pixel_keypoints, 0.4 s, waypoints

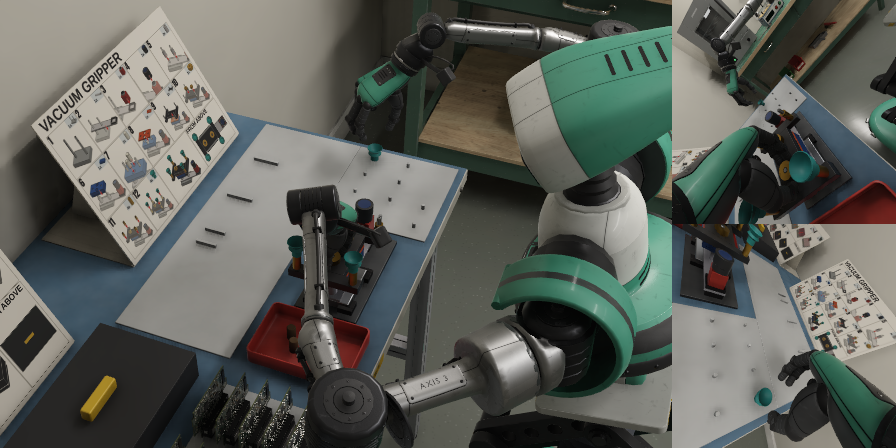R 77 -185 1864, -4 68 74, -91 27 -30, 44, tips 15 18 124, 23 77 125, 6 76 125, -10 40 66, -21 39 59. L -6 52 1542, -15 70 70, -40 60 -69, 31, tips 15 -24 124, 24 -70 126, 6 -70 125, -9 -40 65, -21 -40 59. Base. Camera 1169, 0 -75 -66

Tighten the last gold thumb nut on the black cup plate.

R543285501554350501523363500t500501500i500500500m501500500r500500500l500500499 L509461505497559502495533499t500496500i500505500m500504500r499500501l500500501
